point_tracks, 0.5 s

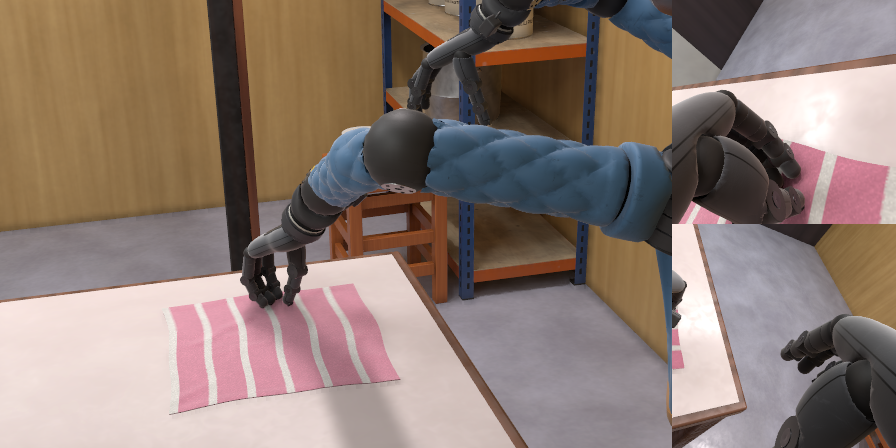R 170 -167 1533, 5 92 38, -83 -17 53, 96, tips 17 -13 122, 29 106 124, 6 107 125, -18 107 121. L -84 107 1558, 4 92 38, 84 17 -51, 8, tips 17 -35 124, 25 -59 125, 6 -60 124, -14 -59 121. Camera 1472, -4 -92 -38
0: (447.3, 32.5, 1.487)
1: (482.7, 116.4, 1.502)
2: (414.0, 107.5, 1.563)
3: (0.017, -0.013, 0.122)
4: (0.029, 0.106, 0.124)
5: (0.006, 0.107, 0.125)
6: (-0.018, 0.107, 0.121)
10: (275.2, 220.4, 1.513)
11: (287.7, 294.8, 1.551)
12: (272.7, 291.0, 1.566)
13: (0.017, -0.035, 0.124)
14: (0.025, -0.059, 0.125)
15: (0.006, -0.060, 0.124)
16: (-0.014, -0.059, 0.121)

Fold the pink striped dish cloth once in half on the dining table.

0: (447.7, 32.4, 1.487)
1: (483.0, 116.3, 1.502)
2: (414.3, 107.3, 1.563)
10: (276.9, 203.5, 1.512)
11: (293.5, 279.4, 1.546)
12: (270.4, 273.5, 1.569)
13: (0.017, -0.026, 0.123)
14: (0.025, -0.066, 0.124)
15: (0.006, -0.067, 0.124)
16: (-0.015, -0.066, 0.121)
